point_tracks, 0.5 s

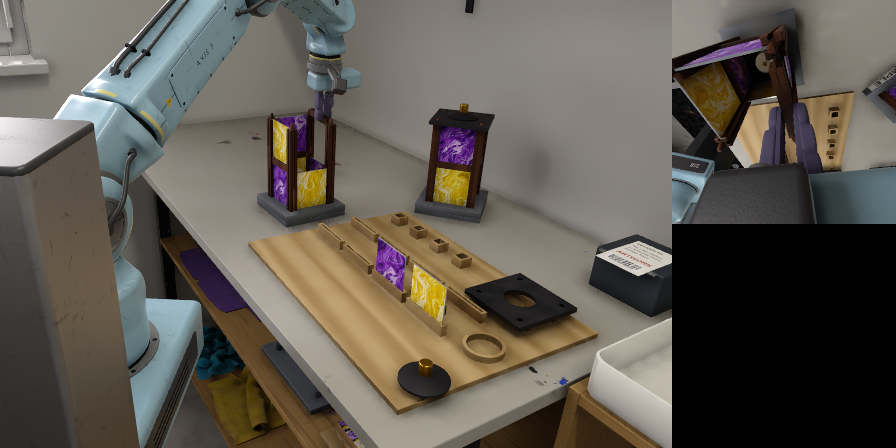R -30 -224 1186, -9 87 49, 85 -19 49, 9. Base. Camera 504, 3 -91 -42
0: (324.8, 53.4, 1.127)
1: (313.9, 113.6, 1.179)
2: (326.2, 112.2, 1.193)
base: (0.000, 0.000, 0.000)

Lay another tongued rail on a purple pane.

0: (323.8, 56.5, 1.132)
1: (315.6, 116.5, 1.184)
2: (324.1, 115.5, 1.194)
